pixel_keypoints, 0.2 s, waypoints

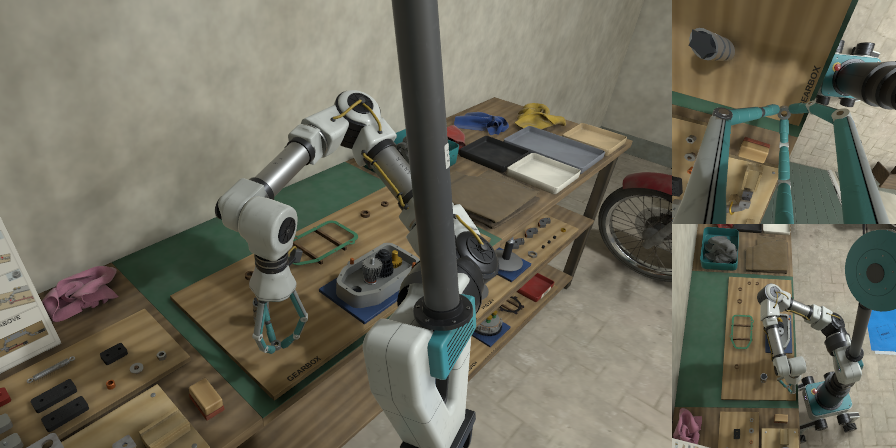R -121 240 1039, -3 83 56, 53 49 -69, 15, tips 0 -14 199, 13 7 199, -11 7 199. Base. Camera 872, 3 -83 -56

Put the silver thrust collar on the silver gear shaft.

R448589517447650511452660521t500512496i483491494m517491493 B500500500
